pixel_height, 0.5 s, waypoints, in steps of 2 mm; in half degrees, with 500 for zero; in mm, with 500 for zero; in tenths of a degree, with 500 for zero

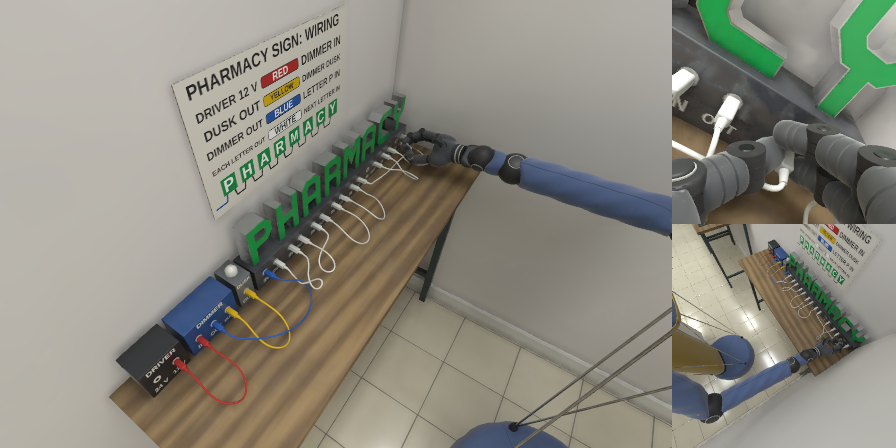R 250 733 1084, -72 25 64, 47 -51 73, 0, tips 0 -11 175, 15 1 174, -15 14 179. Base. Camera 1608, 1 72 69, 100 -1 0

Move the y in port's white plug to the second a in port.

R408143441501500499500t500511495i500499499m500485494 B500500500
